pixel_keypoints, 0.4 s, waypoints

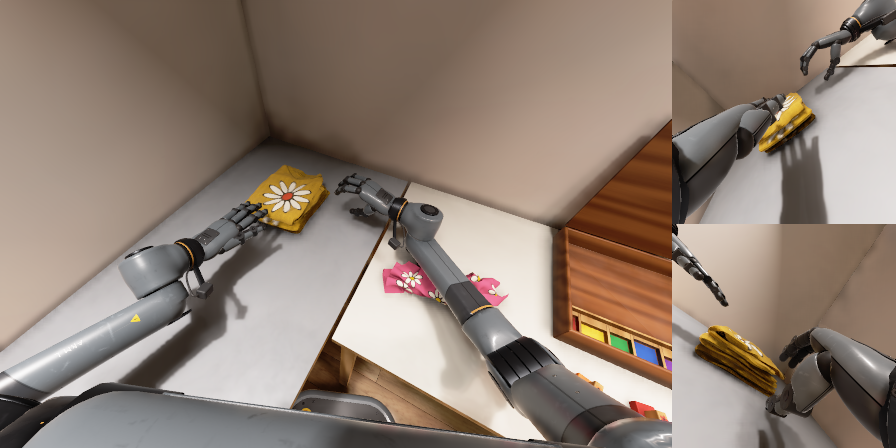R 33 -67 725, -63 5 77, -52 -77 -37, 57, tips 17 10 124, 27 83 124, 6 83 124, -16 83 121. L -227 56 635, 18 33 93, -41 88 -23, 28, tips 60 -103 74, 33 -143 96, 6 -152 101, -22 -145 97. Base. Camera 1372, 0 -63 -78

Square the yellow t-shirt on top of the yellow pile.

R542455501518482503503446498t500500500i500500500m500500500r500500500 L372526506396558503405536503t495498500i500500500m500499500r500500500 B500500500
